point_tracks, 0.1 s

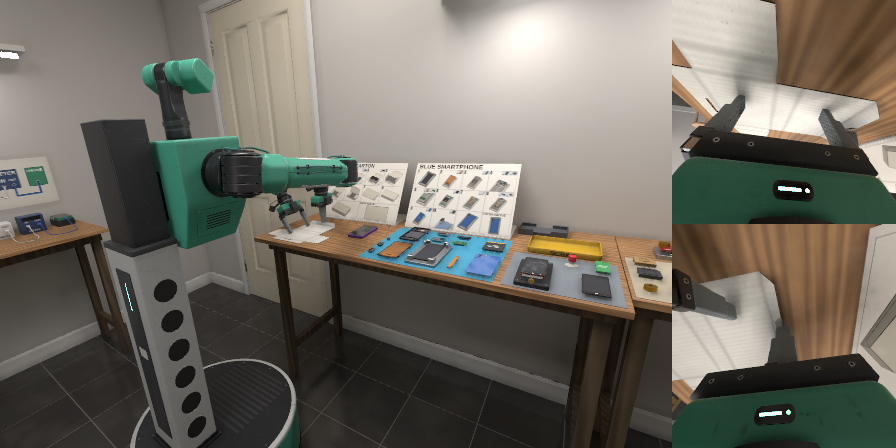R -61 -23 1591, 7 95 29, 59 -28 76, 0. L -170 15 1524, 47 88 -6, 59 -26 76, 110. Base. Camera 449, -7 -96 -28
0: (320.4, 193.9, 1.556)
1: (321.2, 218.8, 1.584)
2: (323.7, 217.7, 1.599)
10: (286.2, 203.4, 1.531)
11: (307.3, 222.6, 1.573)
12: (288.3, 230.2, 1.474)
base: (0.000, 0.000, 0.000)

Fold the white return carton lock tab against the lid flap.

0: (320.6, 196.1, 1.561)
1: (321.3, 220.9, 1.587)
2: (323.8, 219.8, 1.603)
10: (286.6, 205.8, 1.534)
11: (307.5, 224.8, 1.579)
12: (288.9, 232.6, 1.479)
